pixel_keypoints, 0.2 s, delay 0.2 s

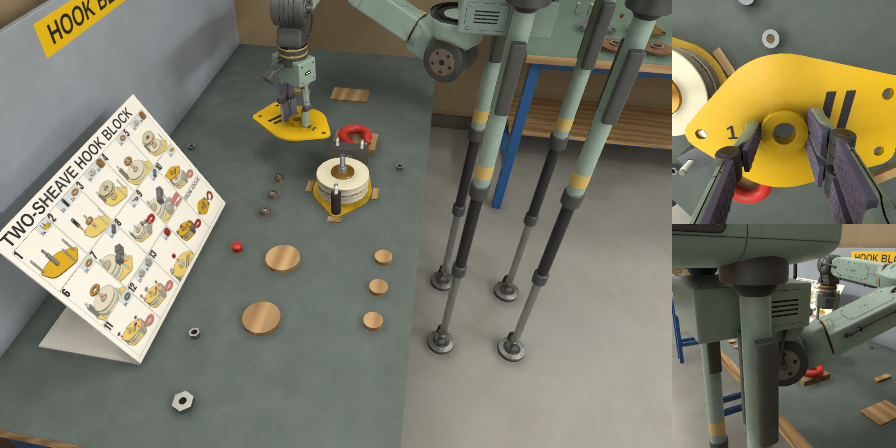R -91 -255 1195, 1 73 68, -75 -45 49, 43. Base. Camera 1603, 0 -73 -68

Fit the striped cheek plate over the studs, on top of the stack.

R476267451482350453475334456
